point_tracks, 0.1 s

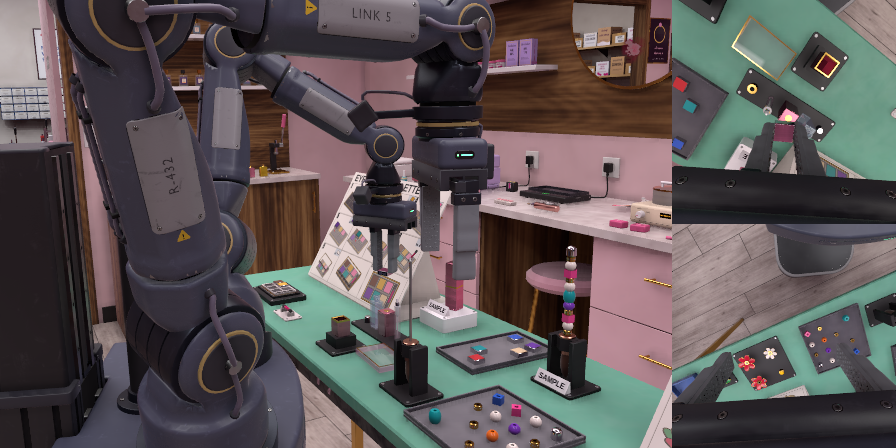R 115 30 658, 2 98 19, -12 -19 97, 110. L 91 76 1168, 3 98 19, -82 -9 57, 21. Base. Camera 451, -2 -98 -19
0: (446.1, 136.2, 0.635)
1: (464.7, 267.4, 0.595)
2: (428.0, 238.4, 0.721)
10: (383.5, 200.3, 1.145)
11: (374.7, 262.5, 1.180)
12: (393.7, 265.4, 1.157)
base: (0.000, 0.000, 0.000)

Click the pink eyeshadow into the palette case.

0: (445.5, 136.1, 0.635)
1: (464.3, 267.2, 0.595)
2: (427.8, 238.4, 0.721)
10: (366.0, 199.1, 1.180)
11: (358.4, 260.1, 1.211)
12: (375.6, 261.9, 1.195)
